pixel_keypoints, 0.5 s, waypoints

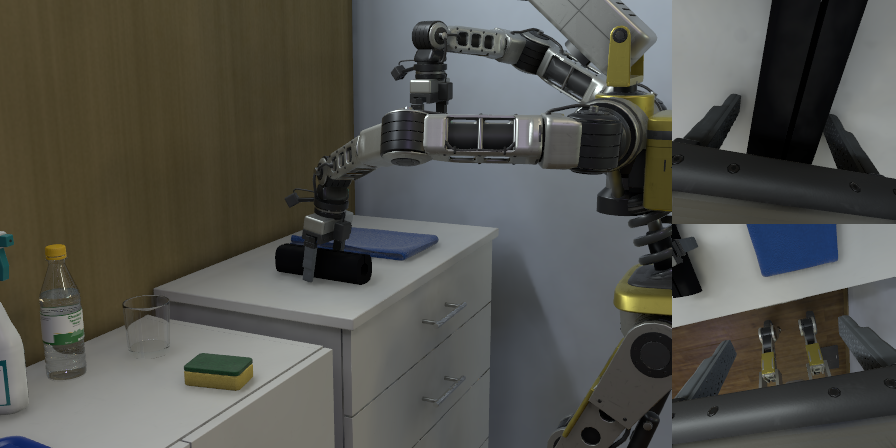R 200 -187 1829, 2 98 21, 48 -20 86, 110. L -28 94 1762, -13 95 30, 55 -18 81, 88. Camera 1331, -2 -98 -21

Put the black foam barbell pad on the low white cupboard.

R593283500 L493491502494568493475580511
